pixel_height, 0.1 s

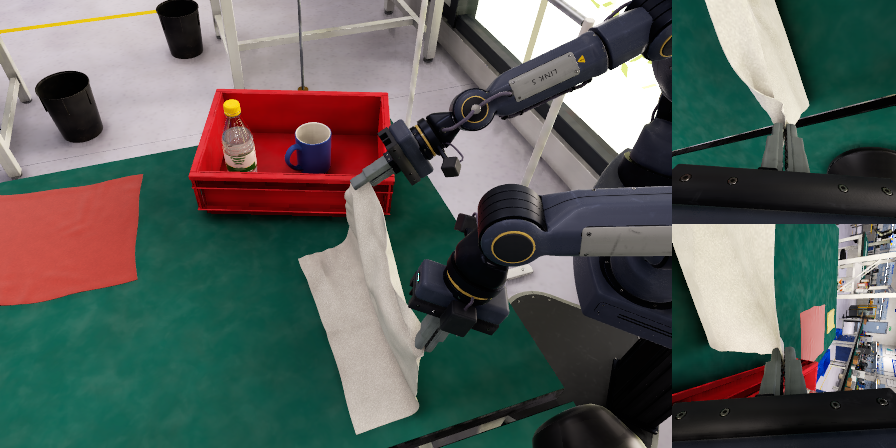R 47 612 641, -82 51 -26, -49 -86 -15, 2. L 128 615 339, -28 96 -9, 95 26 -20, 2. Camera 791, 1 75 67, 100 -1 0

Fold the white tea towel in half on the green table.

R365185167501500497501 L433340165500503498501
